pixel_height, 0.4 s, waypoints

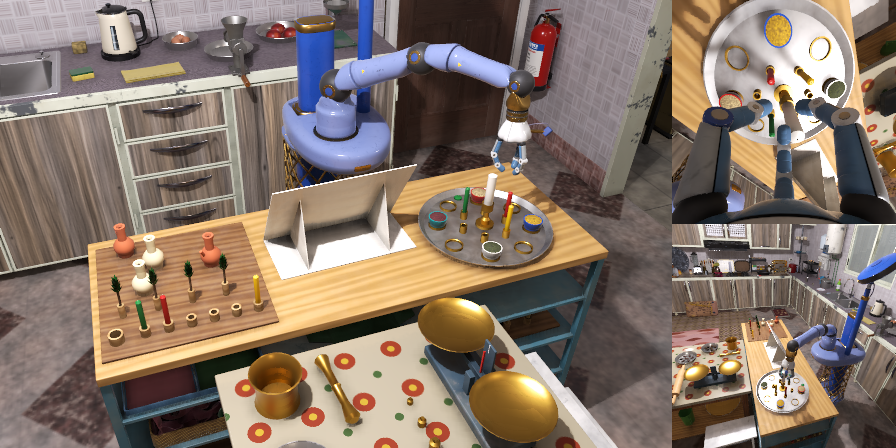R 515 965 1599, 3 99 -12, -62 -8 -78, 31, tips 0 -24 146, 20 12 146, -20 12 146. Base. Camera 1176, 0 59 81, 100 0 0

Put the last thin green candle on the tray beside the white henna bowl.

R492161261499519498501t500500500i500500500m499500500 B500500500
